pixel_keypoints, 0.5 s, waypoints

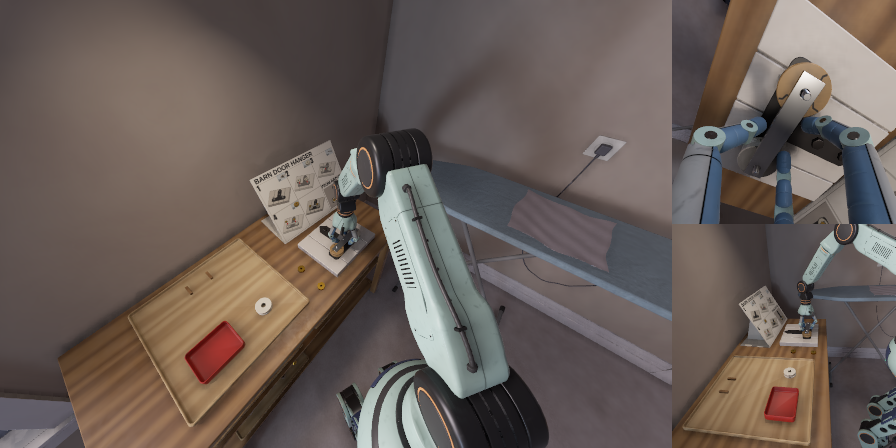R 33 56 913, 0 66 75, -76 -49 43, 46, tips 0 -31 147, 26 16 147, -27 15 146. Base. Camera 790, 0 -66 -75

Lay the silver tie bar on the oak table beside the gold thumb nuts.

R508489500512523504503514496t500509498i491494497m509494497 B500500500
